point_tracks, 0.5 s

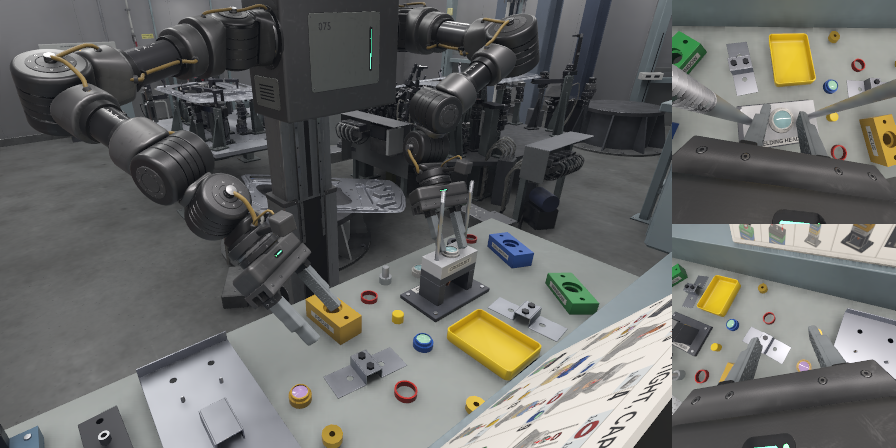R -22 131 566, 67 74 7, -38 42 -82, 66. L 231 41 808, 20 96 -17, -95 16 -26, 37. Base. Camera 528, -2 -89 -45
0: (261.0, 253.8, 0.557)
1: (331.2, 298.7, 0.601)
2: (306.1, 336.6, 0.531)
10: (435.4, 186.5, 0.828)
11: (437.6, 245.7, 0.800)
12: (462.7, 240.9, 0.815)
base: (0.000, 0.000, 0.000)

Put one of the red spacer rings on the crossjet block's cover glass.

0: (273.5, 258.3, 0.564)
1: (339.4, 306.9, 0.602)
2: (316.6, 339.9, 0.541)
10: (433.0, 179.1, 0.833)
11: (435.0, 237.7, 0.805)
12: (459.9, 233.1, 0.820)
